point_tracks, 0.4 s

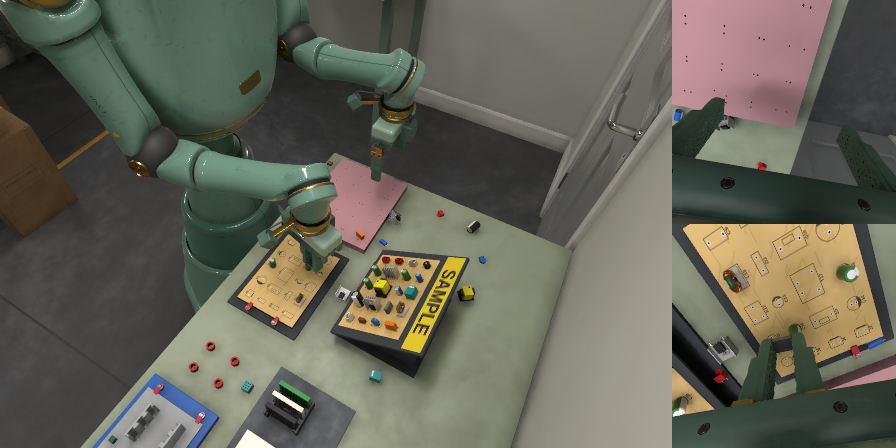R -45 72 877, -1 62 79, -71 -56 42, 17. L 115 -143 992, -1 62 79, 51 -67 54, 110. Base. Camera 1585, 1 -62 -79
0: (310.1, 221.8, 0.783)
1: (318.6, 265.9, 0.869)
2: (305.3, 254.4, 0.885)
10: (394.0, 113.3, 0.897)
11: (400.3, 140.6, 1.027)
12: (374.0, 175.8, 0.957)
base: (0.000, 0.000, 0.000)

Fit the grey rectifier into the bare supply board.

0: (277.1, 234.6, 0.769)
1: (286.4, 279.4, 0.854)
2: (277.0, 266.6, 0.871)
10: (394.0, 113.3, 0.897)
11: (400.4, 140.5, 1.026)
12: (374.0, 175.9, 0.956)
